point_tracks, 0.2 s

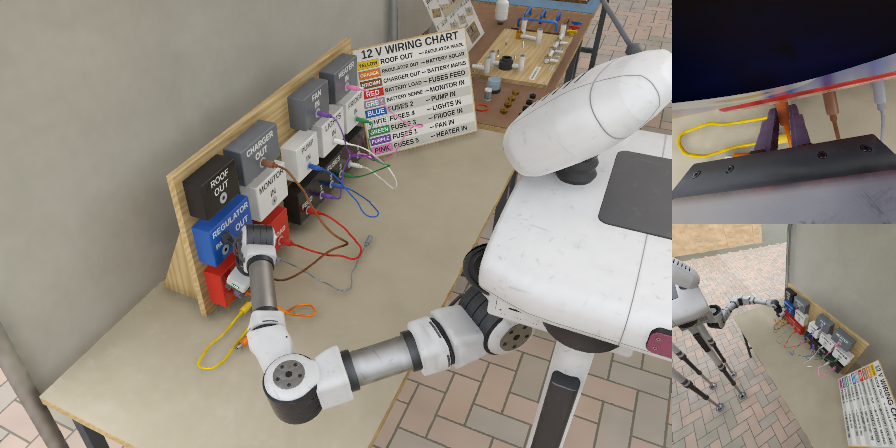R -220 154 1431, -26 54 80, 45 -66 59, 16. Base. Camera 1051, -4 -79 -61
0: (249.3, 263.6, 1.335)
1: (237.5, 293.8, 1.420)
2: (245.8, 282.8, 1.441)
base: (0.000, 0.000, 0.000)

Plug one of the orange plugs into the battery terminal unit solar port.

0: (249.3, 263.6, 1.334)
1: (236.1, 295.7, 1.416)
2: (247.1, 281.0, 1.445)
